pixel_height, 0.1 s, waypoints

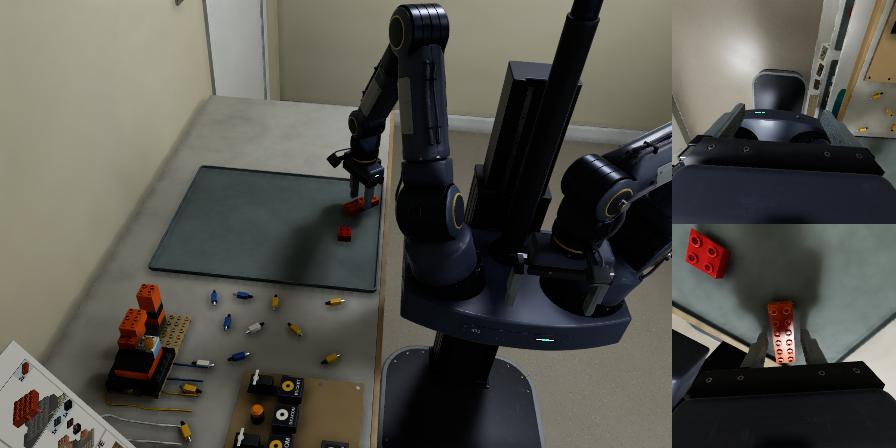R 98 873 1158, 0 100 0, -57 0 82, 47. L 360 642 598, 0 100 0, -99 0 12, 110. Base. Camera 906, 2 64 77, 100 -4 0

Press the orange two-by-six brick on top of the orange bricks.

R360201023499499501500 L549301264 B500501500
